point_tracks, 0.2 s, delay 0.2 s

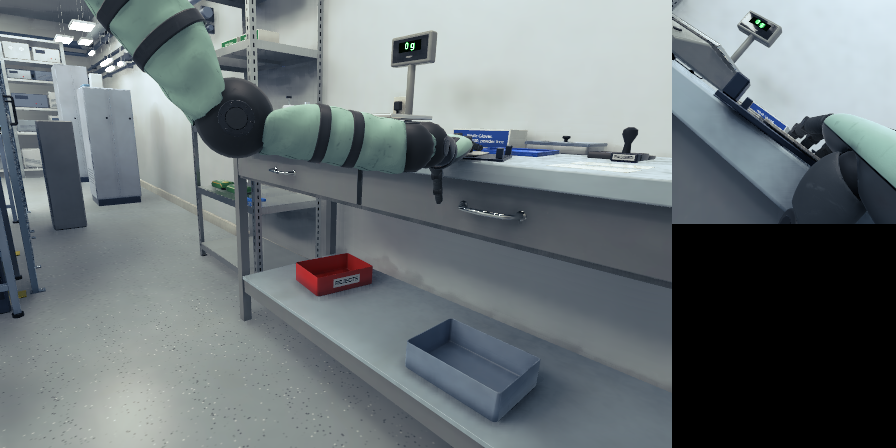R 248 -110 834, 34 56 76, 39 -82 43, 96, tips 15 -24 117, 28 121 116, 5 122 117, -17 119 114, -42 110 97. Base. Camera 715, 2 -97 -25
0: (439.7, 133.8, 0.744)
1: (439.7, 194.1, 0.809)
2: (453.1, 154.4, 0.859)
3: (0.015, -0.024, 0.117)
4: (0.028, 0.121, 0.116)
5: (0.005, 0.122, 0.117)
6: (-0.017, 0.119, 0.114)
7: (-0.042, 0.110, 0.097)
base: (0.000, 0.000, 0.000)

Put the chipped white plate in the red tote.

0: (435.6, 140.2, 0.726)
1: (436.5, 199.9, 0.796)
2: (450.3, 157.6, 0.842)
3: (0.015, -0.025, 0.117)
4: (0.027, 0.113, 0.119)
5: (0.005, 0.113, 0.119)
6: (-0.017, 0.118, 0.114)
7: (-0.042, 0.113, 0.095)
